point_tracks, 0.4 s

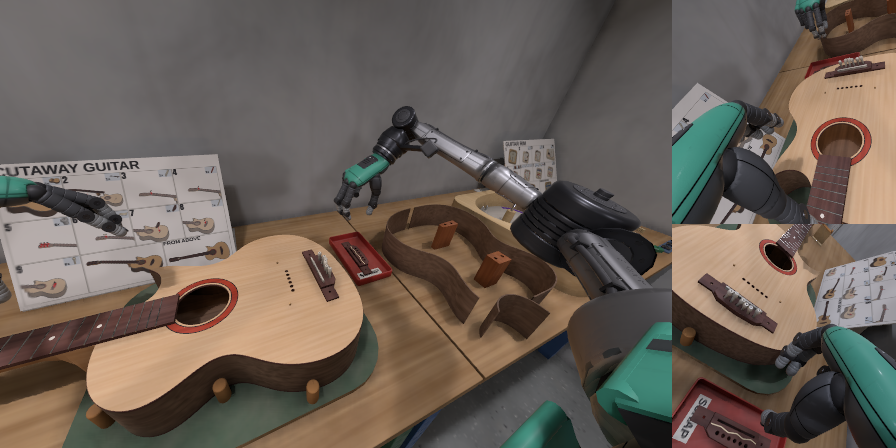R 55 -30 549, -7 85 53, -92 16 -37, 47, tips 15 16 125, 24 78 125, 6 77 125, -10 41 66, -21 39 59. L -340 41 280, 21 79 58, -51 60 -62, 96, tips 15 12 123, 21 -106 124, 4 -106 125, -13 -107 122, -28 -104 102. Base. Camera 1306, 6 -84 -53
0: (363.9, 162.5, 0.485)
1: (369.0, 209.1, 0.561)
2: (345.0, 212.9, 0.536)
3: (0.015, 0.016, 0.125)
4: (0.024, 0.078, 0.125)
5: (0.006, 0.077, 0.125)
6: (-0.010, 0.041, 0.066)
7: (-0.021, 0.039, 0.059)
10: (-54.3, 165.9, 0.210)
11: (-4.4, 292.4, 0.244)
12: (115.0, 227.4, 0.316)
13: (0.015, 0.012, 0.123)
14: (0.021, -0.106, 0.124)
15: (0.004, -0.106, 0.125)
16: (-0.013, -0.107, 0.122)
17: (-0.028, -0.104, 0.102)
base: (0.000, 0.000, 0.000)

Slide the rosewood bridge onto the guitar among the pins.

0: (340.7, 175.7, 0.411)
1: (349.7, 227.4, 0.487)
2: (320.9, 232.8, 0.461)
7: (-0.021, 0.040, 0.059)
10: (-54.6, 165.8, 0.210)
11: (-4.5, 292.3, 0.244)
12: (114.8, 227.4, 0.316)
